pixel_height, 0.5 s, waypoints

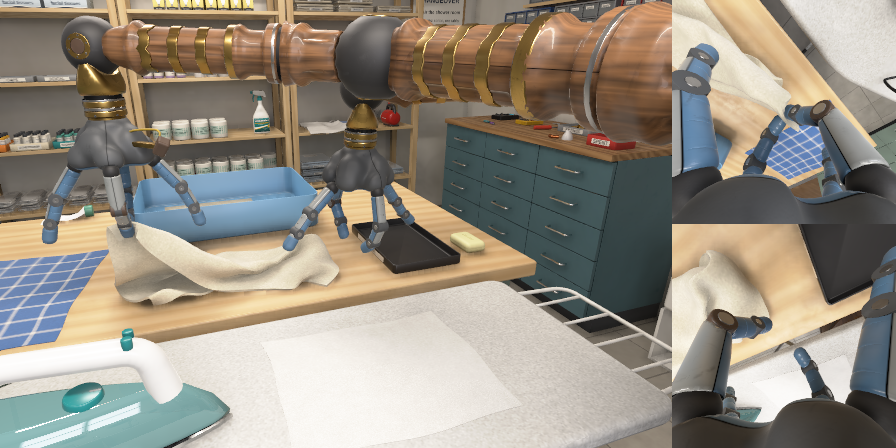R 32 332 816, -5 100 2, 56 4 -83, 53, tips 0 -36 178, 142 0 161, 0 36 178, -145 0 158. L -355 263 710, 0 100 1, 31 1 -95, 1, tips 0 11 177, 116 0 177, -1 -9 175, -116 0 177. Camera 424, -1 35 94, 100 2 0

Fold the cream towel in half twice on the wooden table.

R325251065506466509503t500498501i504500496m500501502r499500500 L127225162499500499499t500482488i500500500m501523483r500500500
